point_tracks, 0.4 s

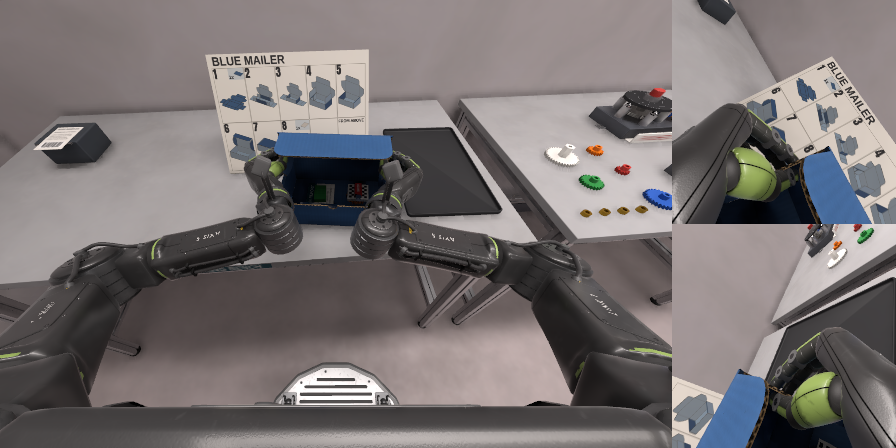R 116 -146 538, -24 -71 66, 97 -12 22, 0, tips 15 37 124, 21 52 124, 4 52 125, -13 51 121, -27 49 109. L -123 -157 546, 35 -68 64, 93 21 -29, 0, tips 15 -38 125, 22 -52 126, 5 -53 125, -13 -53 121, -29 -50 109. Base. Head 0 52. Camera 1312, 0 -61 -79
0: (412.5, 190.8, 0.459)
1: (383.8, 156.9, 0.536)
2: (392.2, 156.3, 0.540)
3: (0.015, 0.037, 0.124)
4: (0.021, 0.052, 0.124)
5: (0.004, 0.052, 0.125)
6: (-0.013, 0.051, 0.121)
7: (-0.027, 0.049, 0.109)
10: (248.8, 184.0, 0.470)
11: (283.7, 153.2, 0.544)
12: (275.9, 152.0, 0.549)
13: (0.015, -0.038, 0.125)
14: (0.022, -0.052, 0.126)
15: (0.005, -0.053, 0.125)
16: (-0.013, -0.053, 0.121)
17: (-0.029, -0.050, 0.109)
base: (0.000, 0.000, 0.000)
head: (-0.001, 0.908)

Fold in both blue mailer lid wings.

0: (408.9, 203.2, 0.475)
1: (381.7, 164.1, 0.542)
2: (390.2, 163.1, 0.546)
3: (0.016, 0.056, 0.117)
4: (0.020, 0.049, 0.123)
5: (0.005, 0.043, 0.120)
6: (-0.012, 0.046, 0.119)
7: (-0.028, 0.049, 0.109)
10: (253.0, 196.3, 0.486)
11: (285.7, 160.2, 0.550)
12: (278.0, 158.7, 0.555)
13: (0.017, -0.058, 0.117)
14: (0.021, -0.043, 0.123)
15: (0.005, -0.046, 0.122)
16: (-0.012, -0.049, 0.119)
17: (-0.028, -0.048, 0.109)
